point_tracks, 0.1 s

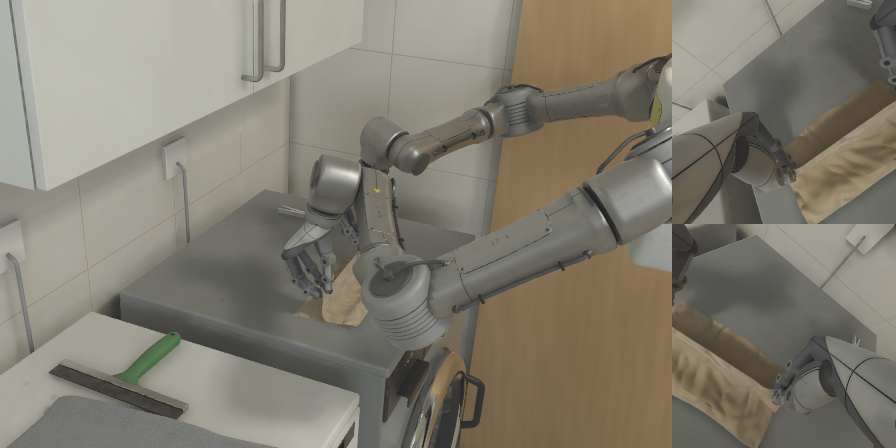R 57 39 1620, 30 91 27, -86 15 48, 0, tips 17 42 135, 25 54 136, 8 54 137, -11 51 132. L -27 119 1445, 30 91 27, 86 -15 -49, 0, tips 17 -40 135, 25 -51 134, 7 -53 136, -11 -51 131. Camera 787, 4 -90 -43
0: (344.9, 188.9, 1.588)
1: (366.1, 240.7, 1.615)
2: (357.8, 242.0, 1.625)
3: (0.017, 0.042, 0.135)
4: (0.025, 0.054, 0.136)
5: (0.008, 0.054, 0.137)
6: (-0.011, 0.051, 0.132)
10: (300.3, 227.8, 1.412)
11: (325.0, 285.2, 1.440)
12: (316.0, 286.4, 1.449)
13: (0.017, -0.040, 0.135)
14: (0.025, -0.051, 0.134)
15: (0.007, -0.053, 0.136)
16: (-0.011, -0.051, 0.131)

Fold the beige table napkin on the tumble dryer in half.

0: (342.6, 190.9, 1.592)
1: (364.7, 242.4, 1.618)
2: (356.4, 243.9, 1.627)
3: (0.019, 0.054, 0.132)
4: (0.024, 0.047, 0.133)
5: (0.007, 0.049, 0.134)
10: (297.7, 230.2, 1.416)
11: (323.5, 287.1, 1.443)
12: (314.5, 288.4, 1.452)
13: (0.019, -0.053, 0.131)
14: (0.023, -0.046, 0.132)
15: (0.006, -0.049, 0.134)
16: (-0.011, -0.052, 0.131)
